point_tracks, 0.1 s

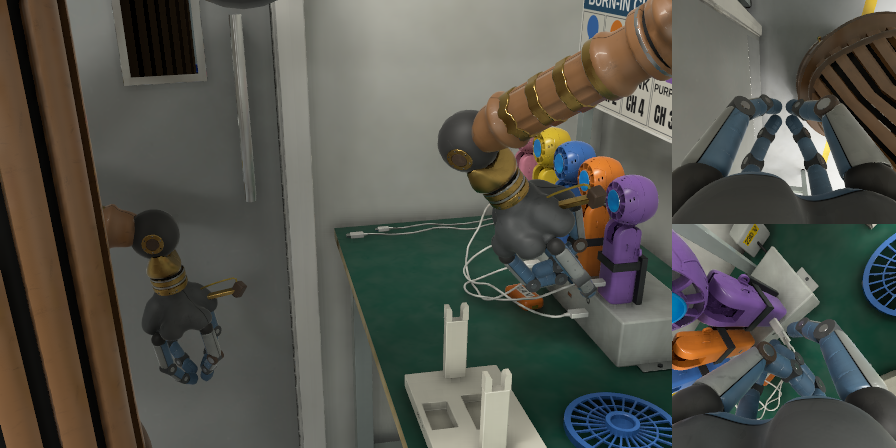R 355 83 1024, 64 68 36, -76 63 15, 0, tips 0 35 115, 19 0 179, 0 -7 139, -19 0 179. L -249 263 1269, 16 87 46, 82 14 -56, 16, tips 0 18 179, 18 0 178, 0 -18 179, -17 0 178. Base. Camera 1386, -4 -92 -38
0: (533.9, 223.9, 0.981)
1: (583.5, 275.5, 1.023)
2: (572.4, 284.0, 1.026)
3: (0.000, 0.035, 0.115)
4: (0.019, 0.000, 0.179)
5: (0.000, -0.007, 0.139)
6: (-0.019, 0.000, 0.179)
10: (179.7, 314.1, 1.214)
11: (204.3, 370.7, 1.259)
12: (190.4, 365.7, 1.279)
13: (0.000, 0.018, 0.179)
14: (0.018, 0.000, 0.178)
15: (0.000, -0.018, 0.179)
16: (-0.017, 0.000, 0.178)
base: (0.000, 0.000, 0.000)

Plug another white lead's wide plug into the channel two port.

0: (530.8, 215.3, 0.975)
1: (579.3, 268.7, 1.017)
2: (568.0, 277.0, 1.020)
3: (0.000, 0.035, 0.121)
5: (0.000, -0.013, 0.130)
6: (-0.020, 0.000, 0.179)
10: (179.7, 314.1, 1.214)
11: (204.2, 370.7, 1.259)
12: (190.3, 365.7, 1.279)
13: (0.000, 0.017, 0.178)
14: (0.018, 0.000, 0.179)
16: (-0.018, 0.000, 0.178)
